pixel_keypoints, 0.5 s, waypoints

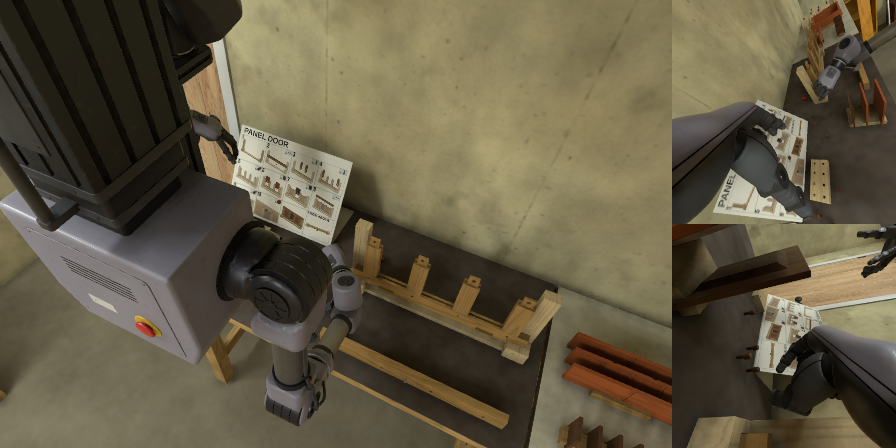R 0 109 1298, 29 -3 96, -73 -65 20, 13, tips 15 27 124, 22 66 126, 5 43 74, -11 40 67, -27 38 60. L -340 -180 1180, -3 67 74, -100 4 -8, 96, tips 15 12 123, 26 -105 124, 5 -106 125, -16 -106 122, -40 -102 103. Base. Camera 1141, 2 -67 -74

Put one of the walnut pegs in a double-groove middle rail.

R486559500502557500496549499t500500500i500500499m500500501r500500500l500500500 L368346499355402500397400499 B512524479
